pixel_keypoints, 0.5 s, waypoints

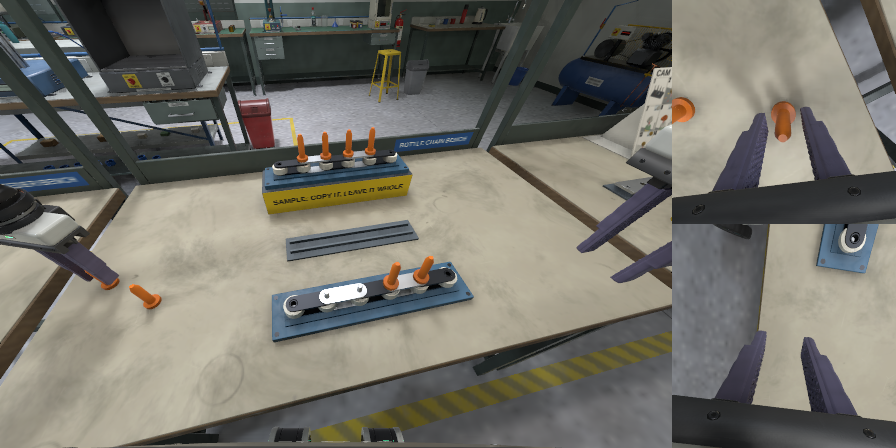R 388 49 319, 0 69 72, -20 -71 68, 40. L -499 108 471, 0 69 72, -99 -11 11, 38. Base. Camera 452, 0 -69 -72

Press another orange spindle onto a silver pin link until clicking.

R864452500792578501749526500 L218528525263579517274582525 B500500500
